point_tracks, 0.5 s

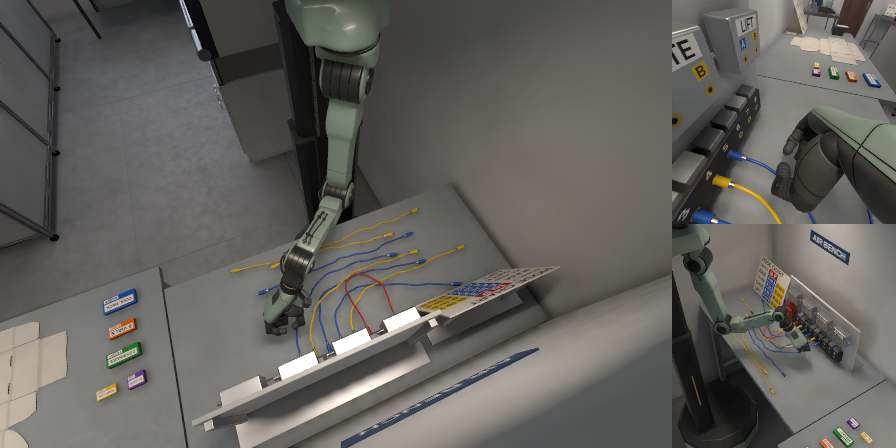R -139 328 983, 31 75 59, -93 36 4, 5, tips 22 39 128, 24 74 131, 8 53 89, -13 49 79. Base. Camera 1968, -1 -48 -87
0: (273.6, 306.0, 0.912)
1: (293.9, 327.5, 0.982)
2: (286.2, 330.4, 0.983)
3: (0.022, 0.039, 0.128)
4: (0.024, 0.074, 0.131)
5: (0.008, 0.053, 0.089)
6: (-0.013, 0.049, 0.079)
base: (0.000, 0.000, 0.000)

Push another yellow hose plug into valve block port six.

0: (276.1, 276.8, 0.960)
1: (288.1, 303.1, 1.027)
2: (280.7, 302.8, 1.032)
3: (0.021, 0.040, 0.128)
5: (0.008, 0.053, 0.090)
base: (0.000, 0.000, 0.001)
